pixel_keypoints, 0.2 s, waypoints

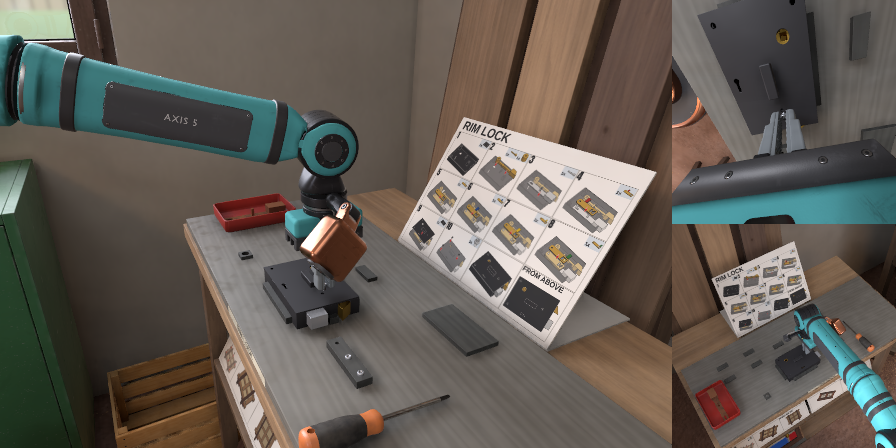R -18 90 780, 0 92 40, 90 -17 40, 8. Camera 478, 0 -91 -41

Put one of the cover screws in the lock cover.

R485482505480586506492582503
